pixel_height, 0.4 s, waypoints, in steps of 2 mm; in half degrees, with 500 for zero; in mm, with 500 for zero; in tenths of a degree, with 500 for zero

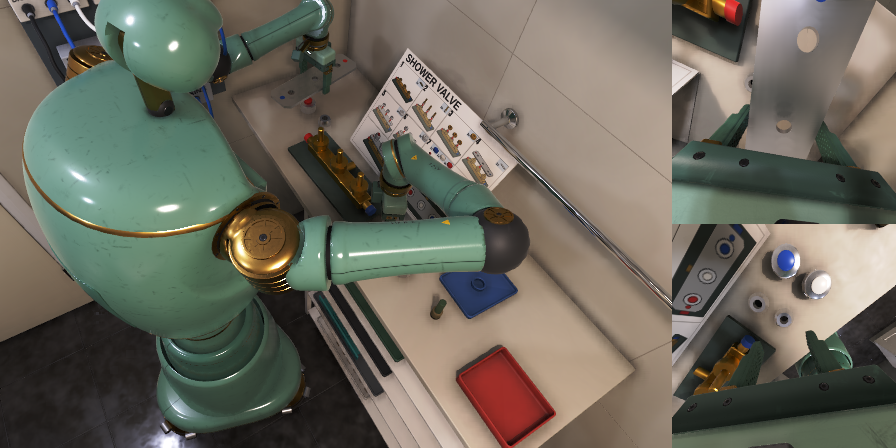R 162 846 576, 0 100 0, -2 0 -100, 59. L -14 854 1050, 0 100 0, -70 0 72, 84. Base. Camera 1762, 5 84 55, 100 -6 0

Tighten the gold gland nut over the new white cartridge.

R383227440500444500500 L314080454500500500490 B500500500
